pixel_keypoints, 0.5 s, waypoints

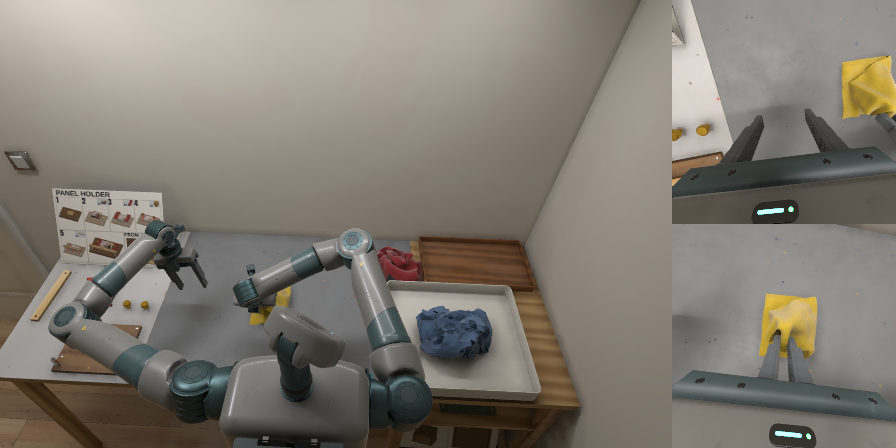R -252 276 1505, 1 30 95, 100 4 -2, 14. L -502 211 1528, 16 71 69, 99 -10 -12, 77. Base. Camera 1349, 2 -71 -70

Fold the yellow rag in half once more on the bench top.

R416619509420625508426625509 B500500500
